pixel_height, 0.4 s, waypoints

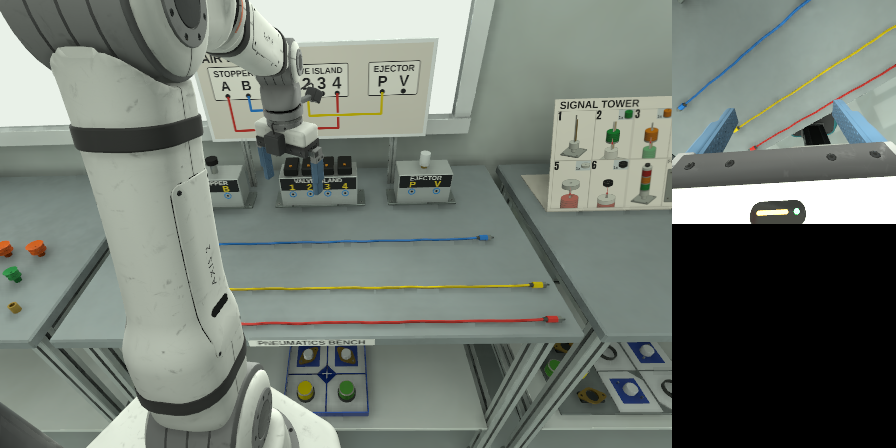R -101 393 614, 0 100 0, 86 0 -51, 110. Base. Camera 648, -2 64 77, 100 4 0

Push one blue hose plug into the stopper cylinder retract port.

R296215162 B500500500
